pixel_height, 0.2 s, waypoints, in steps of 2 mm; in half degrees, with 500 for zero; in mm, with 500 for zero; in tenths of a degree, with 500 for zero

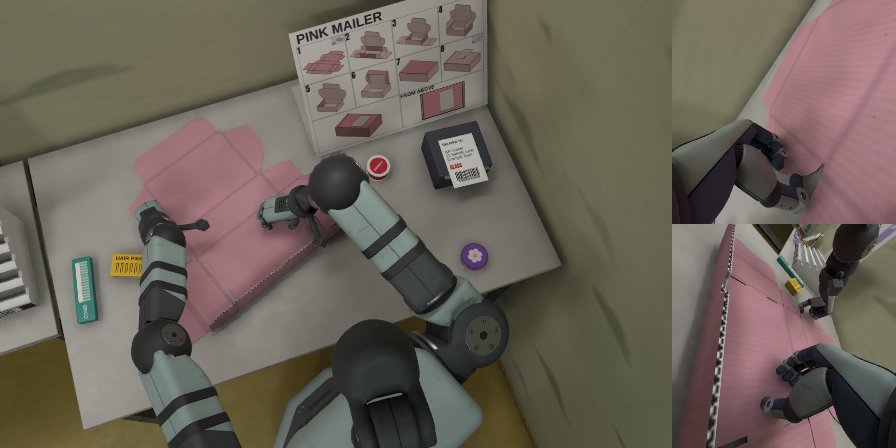R -116 1328 455, 0 100 0, -100 0 7, 33, tips 12 16 104, 18 62 105, 3 62 105, -10 63 102. L -380 1344 458, -8 99 -7, 51 -2 -86, 6, tips 13 -13 92, 17 -26 69, 5 -36 62, -8 -34 56. Base. Camera 2143, 0 95 33, 100 0 0

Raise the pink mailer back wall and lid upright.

R282227401499500497501t500500500i501501502m500500500r500500500 L160223398501501500501t502499500i500500500m500500500r500500500 B500500500
